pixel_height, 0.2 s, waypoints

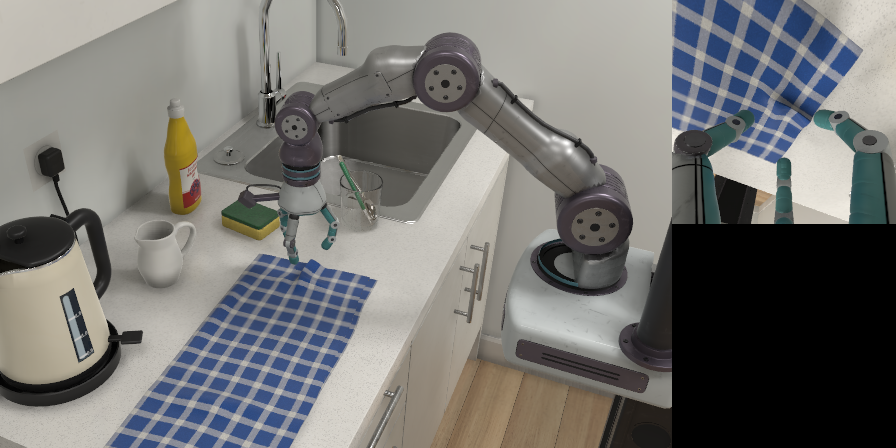R -44 705 1013, 1 100 0, 35 0 94, 60, tips 0 -37 123, 32 18 123, -32 18 123. Camera 781, 1 55 84, 100 -1 0

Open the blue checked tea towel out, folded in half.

R302262042500500500500i500500500m501500500
